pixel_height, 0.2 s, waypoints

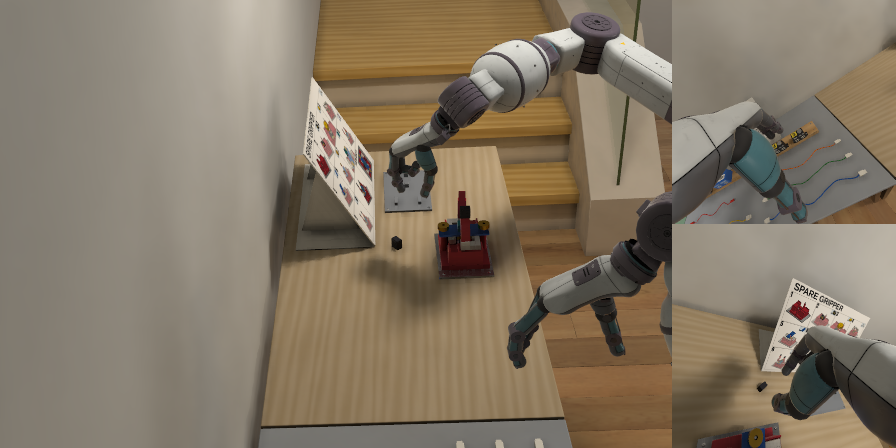R 102 1079 1796, 1 100 -2, -86 2 51, 21, tips 21 29 153, 23 87 155, 9 54 92. L 279 908 1030, 0 100 0, 100 0 -2, 119, tips 21 14 152, 30 -130 154, 6 -130 154. Base. Camera 1257, -4 54 84, 100 7 0

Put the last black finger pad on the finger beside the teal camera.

R403201133501520500501t500500500i500500500m500500500 L566347350500500500500 B500500500
